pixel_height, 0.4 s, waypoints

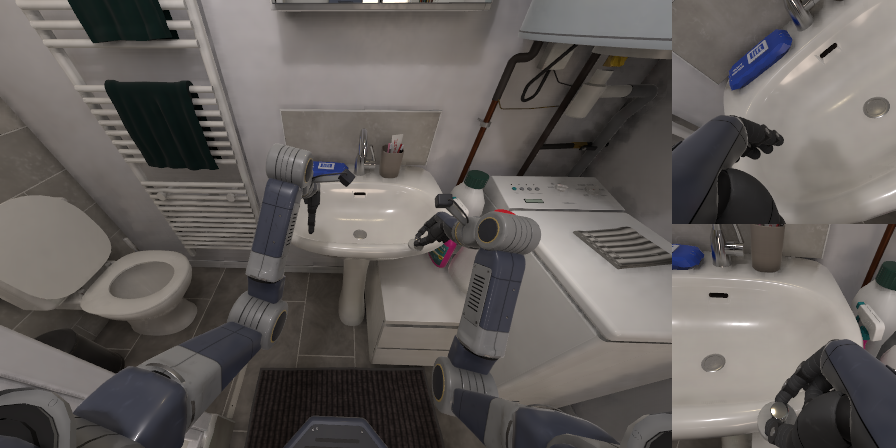R 223 438 416, -46 87 20, 40 0 92, 5, tips 15 33 124, 16 62 125, 7 45 64, -10 42 57, -21 41 52. L -62 400 472, 0 100 0, -3 0 -100, 96, tips 15 12 123, 21 -106 124, 4 -106 125, -13 -107 122, -28 -104 102. Camera 810, 0 68 74, 100 0 0

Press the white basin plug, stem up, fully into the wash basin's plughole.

R397219363500502500495t501507498i501494498m500500500r500500500l501499500 L313214410500500500500
